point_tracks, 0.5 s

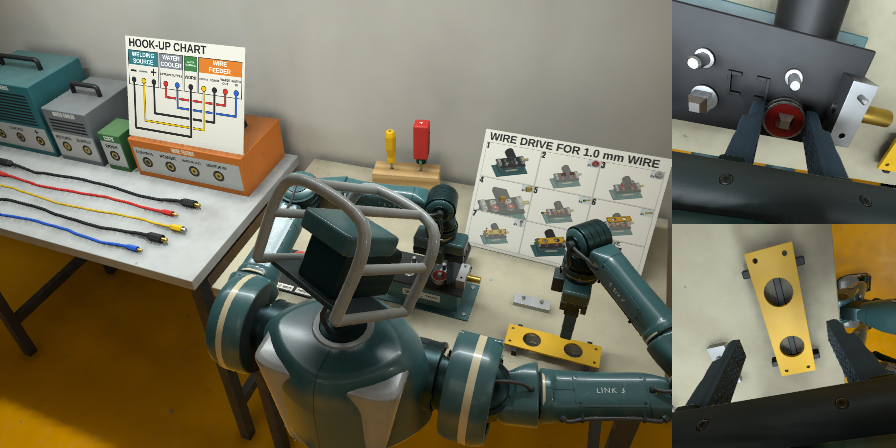R 468 187 1176, 8 77 63, -40 61 -69, 77. L 237 117 1339, 9 77 63, 91 20 -36, 36. Base. Camera 1045, -8 -77 -63
0: (579.0, 273.6, 1.100)
1: (571.4, 299.6, 1.209)
2: (565.1, 334.2, 1.143)
10: (440.0, 234.5, 1.263)
11: (450.6, 277.1, 1.329)
12: (426.8, 271.5, 1.349)
base: (0.000, 0.000, 0.000)

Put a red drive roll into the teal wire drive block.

0: (578.9, 273.4, 1.100)
1: (571.3, 299.4, 1.209)
2: (565.0, 334.1, 1.143)
10: (439.5, 234.9, 1.264)
11: (453.4, 278.1, 1.327)
12: (423.2, 271.1, 1.353)
